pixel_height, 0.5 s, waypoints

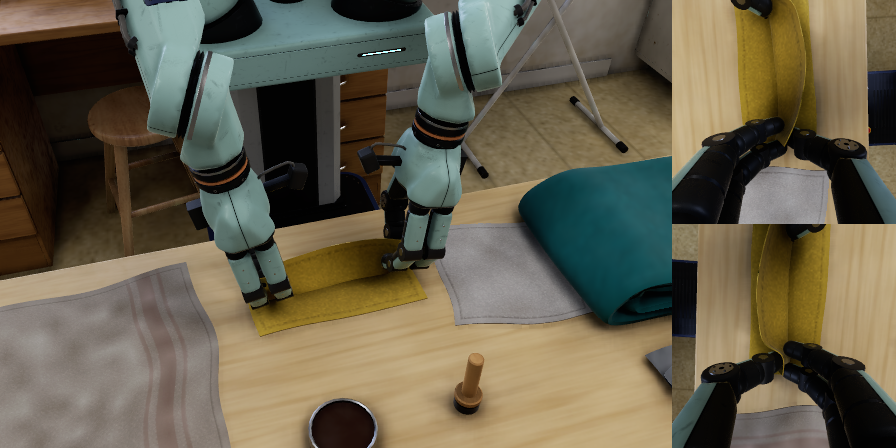R -87 597 554, 18 98 5, 27 0 -96, 0, tips 0 -9 175, 15 8 176, -15 8 176. L 78 597 607, -19 98 -5, -27 0 96, 0, tips 0 9 175, 15 -8 176, -15 -7 175. Camera 630, 0 67 74, 100 0 0

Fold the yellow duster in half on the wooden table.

R263286033519500505500t500502500i500498499m500499499 L403255033519500505500t500498499i500502499m500500500
